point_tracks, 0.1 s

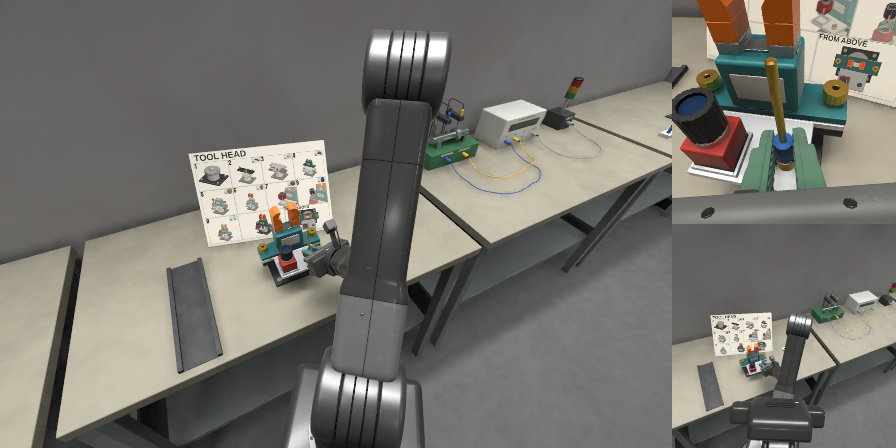R -72 75 820, -56 -7 82, 76 -45 48, 14. Base. Camera 736, 0 -73 -68
0: (333.4, 257.7, 0.721)
1: (303.6, 253.6, 0.812)
2: (313.7, 247.4, 0.828)
base: (0.000, 0.000, 0.000)

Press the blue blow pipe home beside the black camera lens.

0: (333.3, 257.6, 0.719)
1: (305.4, 251.9, 0.813)
2: (311.3, 248.2, 0.822)
